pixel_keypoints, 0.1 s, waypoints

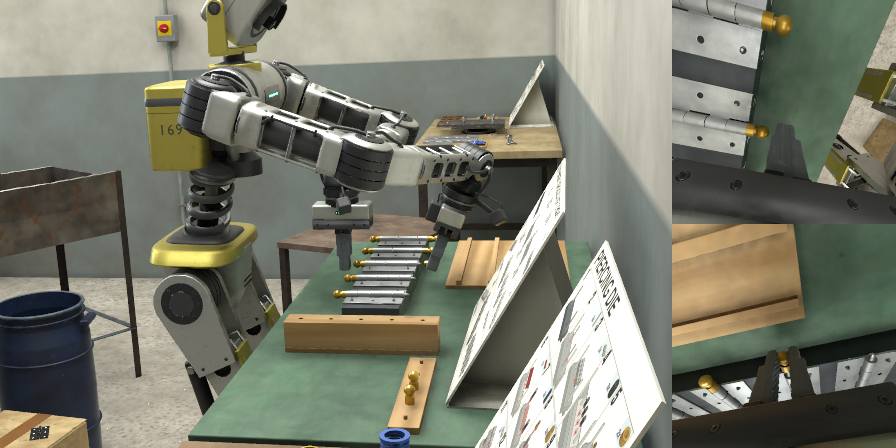R 186 74 1776, -32 91 28, -20 23 -95, 13. L 18 77 1811, 5 97 22, -98 0 20, 0. Base. Camera 511, -5 -97 -22

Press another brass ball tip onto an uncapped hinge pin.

R618471500597554496596558503 L506468499503557500513557500 B499500500
